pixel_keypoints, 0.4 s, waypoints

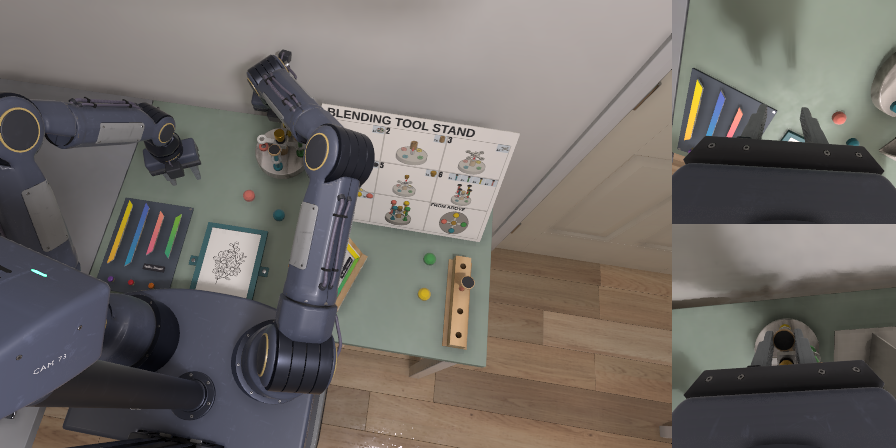R -131 -271 1179, 3 12 99, 99 16 -5, 28. L -363 -113 1132, 0 37 93, 96 -26 10, 48. Base. Camera 1105, 0 -37 -93

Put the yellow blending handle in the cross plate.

R440310502434335502461341501 L333391500363423500335434500 B500500500
